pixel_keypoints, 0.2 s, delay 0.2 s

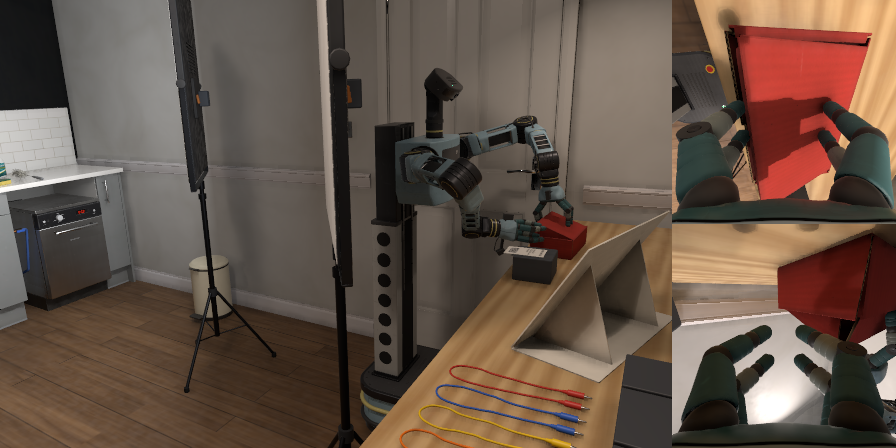R 667 26 1681, 100 9 -1, 3 -26 96, 24, tips 19 -20 131, 19 20 131, -19 19 131, -19 -19 131. L 780 -5 1824, 17 97 15, 79 -5 -61, 80, tips 19 49 131, 19 -48 131, -19 -48 131, -19 48 131. Base. Camera 1392, -4 -97 -25

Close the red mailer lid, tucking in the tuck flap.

R664506500703514497698507503t500500500i500500500m500500500r500499500 L712447500731495500701497500t500499500i500502502m500502502r500499500 B500500500
